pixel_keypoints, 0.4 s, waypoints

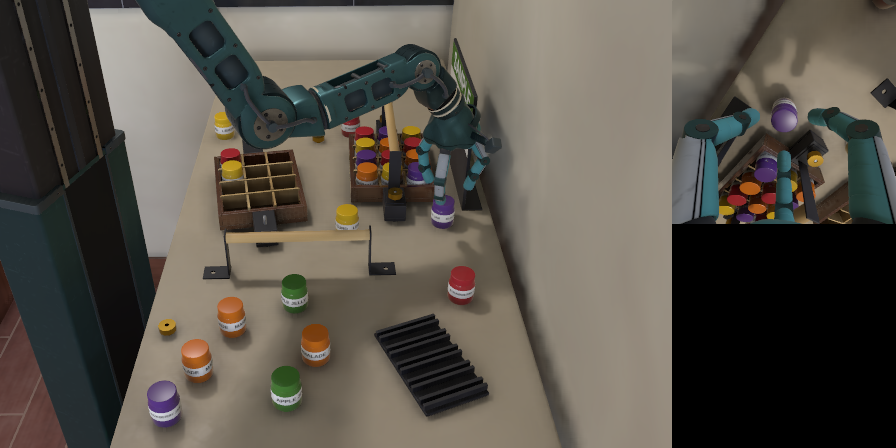R 198 -70 1298, 1 81 59, -98 11 -14, 65, tips 0 -41 153, 35 20 153, -35 20 153. Base. Camera 1632, -1 -81 -59

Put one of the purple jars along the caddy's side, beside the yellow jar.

R612361506627445506587451507t500505500i496497500m505497500 B500500500
